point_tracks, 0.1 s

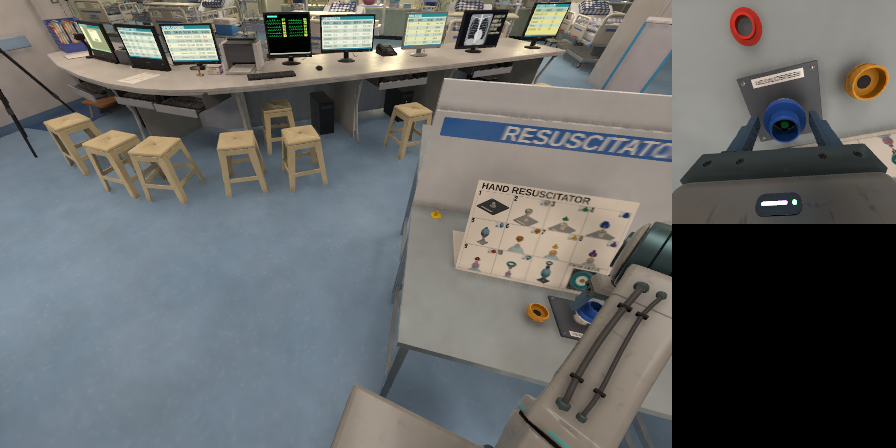R 703 238 727, 0 71 70, -92 -27 28, 71. Base. Camera 736, 0 -72 -69
0: (625.5, 285.8, 0.643)
1: (611.9, 316.0, 0.714)
2: (572.5, 303.9, 0.739)
base: (0.000, 0.000, 0.000)

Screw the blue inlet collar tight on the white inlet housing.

0: (625.1, 286.9, 0.643)
1: (612.9, 317.4, 0.714)
2: (570.9, 304.2, 0.741)
base: (0.000, 0.000, -0.001)
